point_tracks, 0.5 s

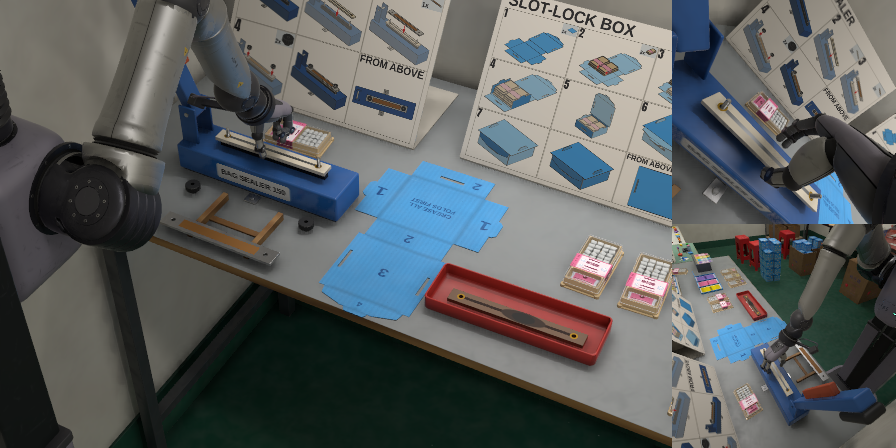R -109 -135 1880, 1 74 67, 51 -58 63, 38, tips 12 14 104, 20 65 105, 6 65 106, -8 34 55. Camera 1239, -3 -75 -67
0: (266.0, 83.9, 1.799)
1: (260.5, 152.2, 1.861)
2: (279.4, 133.6, 1.898)
3: (0.012, 0.014, 0.104)
4: (0.020, 0.065, 0.105)
5: (0.006, 0.065, 0.106)
6: (-0.008, 0.034, 0.055)

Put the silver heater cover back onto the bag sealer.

0: (250.5, 86.9, 1.760)
1: (245.2, 156.7, 1.822)
2: (265.1, 137.4, 1.859)
5: (0.006, 0.065, 0.105)
